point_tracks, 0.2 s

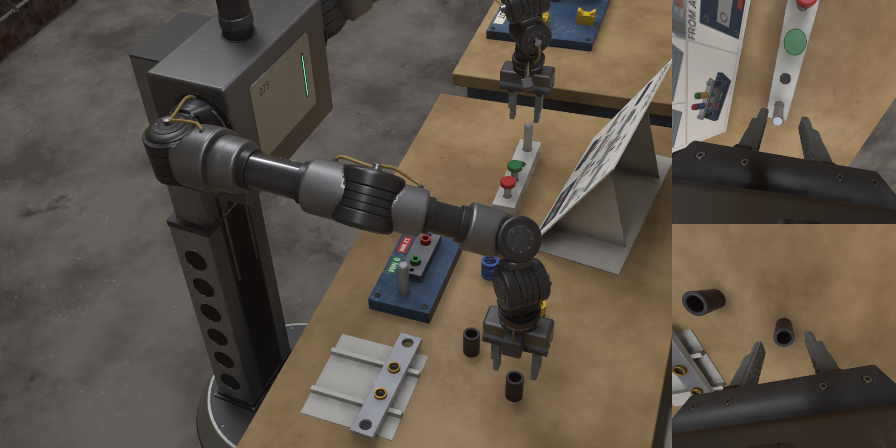R 316 252 1521, 10 75 66, 92 19 -35, 56. L 427 -248 1956, 9 75 66, -92 -20 35, 44. Base. Camera 1304, -10 -74 -66
0: (517.7, 320.1, 1.442)
1: (493.6, 360.7, 1.534)
2: (536.3, 371.5, 1.508)
10: (526.7, 67.6, 1.876)
11: (510.0, 111.4, 1.967)
12: (537.9, 115.7, 1.944)
base: (0.000, 0.000, 0.000)

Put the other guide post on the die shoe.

0: (517.6, 320.3, 1.442)
1: (493.6, 360.9, 1.534)
2: (536.3, 371.7, 1.507)
10: (531.1, 67.8, 1.897)
11: (514.6, 111.0, 1.987)
12: (542.3, 115.1, 1.965)
